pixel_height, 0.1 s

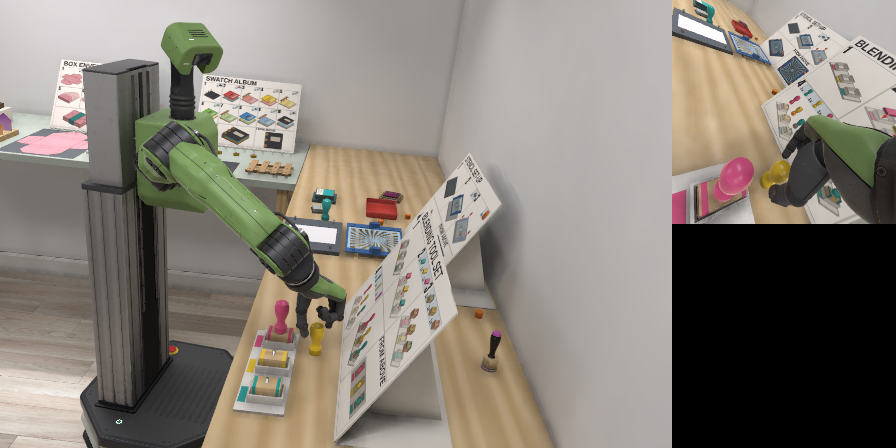R 22 615 946, 0 100 0, 78 0 63, 27, tips 15 18 124, 15 76 125, 6 43 74, -10 40 66. Base. Camera 675, 4 39 92, 100 -10 0

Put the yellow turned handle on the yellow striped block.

R316326060500500500494t500504500i500497500m500499501r500500499 B500500500
